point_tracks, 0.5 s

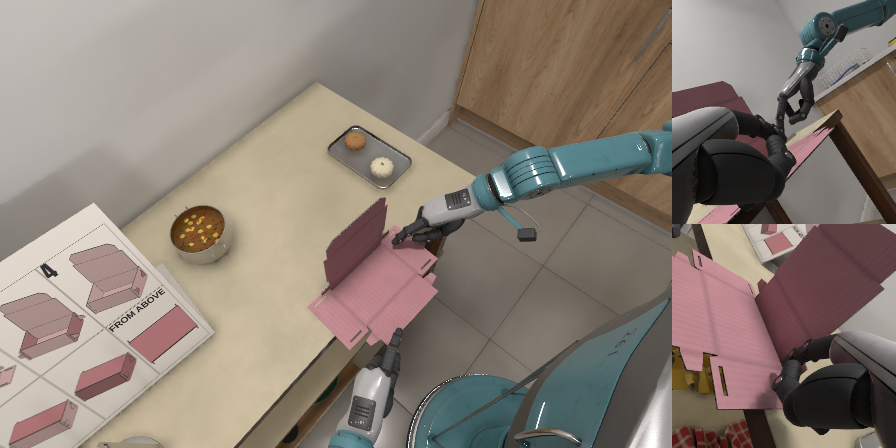R 177 24 760, -16 50 85, -99 -6 -16, 0, tips 32 78 95, 29 109 122, 5 40 64. L 87 242 659, 34 -13 93, -6 98 16, 0, tips 32 -78 94, 29 -110 121, 5 -40 64. Base. Camera 1511, -5 -51 -86
0: (450.7, 202.1, 0.658)
1: (429.9, 235.6, 0.762)
2: (420.2, 235.1, 0.758)
3: (0.032, 0.078, 0.095)
4: (0.029, 0.109, 0.122)
5: (0.005, 0.040, 0.064)
10: (367.6, 405.4, 0.547)
11: (385.6, 370.5, 0.660)
12: (386.5, 359.6, 0.657)
13: (0.032, -0.078, 0.094)
14: (0.029, -0.110, 0.121)
15: (0.005, -0.040, 0.064)
base: (0.000, 0.000, 0.000)

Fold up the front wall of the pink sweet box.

0: (433.6, 201.7, 0.673)
1: (414.0, 237.7, 0.773)
2: (405.4, 239.6, 0.766)
3: (0.032, 0.078, 0.094)
10: (398.9, 401.5, 0.606)
11: (404.5, 358.5, 0.720)
12: (406.5, 349.6, 0.713)
14: (0.029, -0.110, 0.122)
15: (0.005, -0.040, 0.063)
